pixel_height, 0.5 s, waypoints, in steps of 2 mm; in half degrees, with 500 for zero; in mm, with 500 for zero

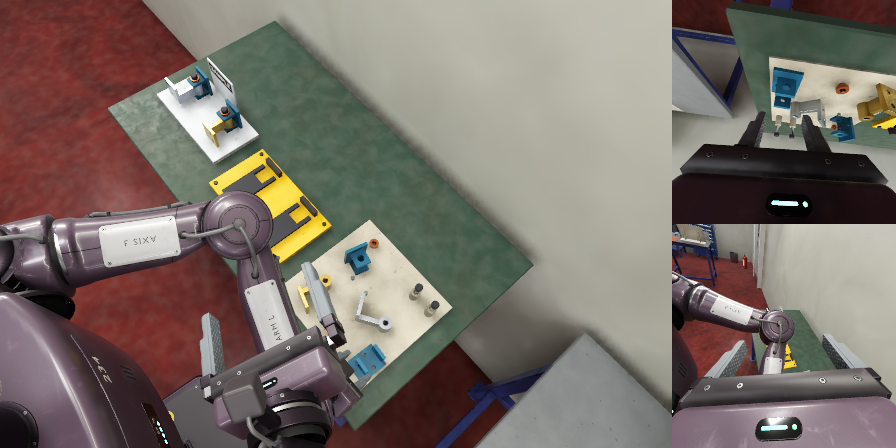R -61 467 132, -27 36 89, 87 -30 39, 110. L 74 936 133, 52 76 39, -65 6 76, 51. Camera 1929, 4 90 43, 100 -4 0

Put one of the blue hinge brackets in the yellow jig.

R260300731500500500500 L361366456510509498500
